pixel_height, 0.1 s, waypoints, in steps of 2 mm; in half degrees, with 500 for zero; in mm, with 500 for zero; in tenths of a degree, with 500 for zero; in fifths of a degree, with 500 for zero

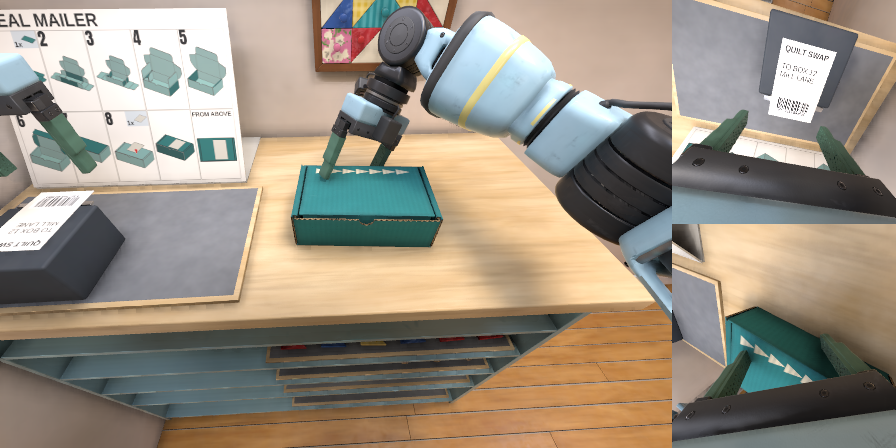R 25 276 394, -38 89 -23, 76 45 47, 97. L -389 194 300, 0 100 1, -100 0 -6, 96. Base. Head -3 46. Camera 1181, 0 72 70, 100 0 0

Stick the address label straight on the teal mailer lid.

R348177447502501496499 L039163493499500500500 B500501500 E502499
